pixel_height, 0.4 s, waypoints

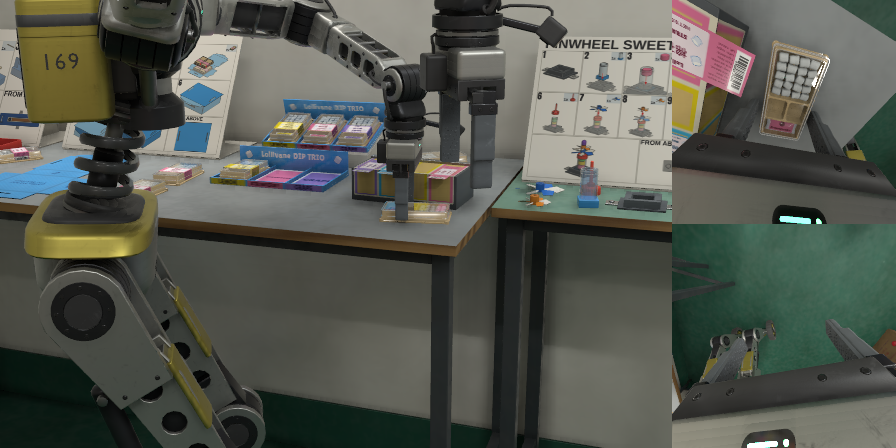R 129 212 925, 0 100 0, 13 0 -99, 110. L 108 416 1487, 0 100 0, -20 0 -98, 69. Base. Camera 435, -1 29 96, 100 2 0

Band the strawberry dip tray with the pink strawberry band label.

L403202028500500500484 B500500500
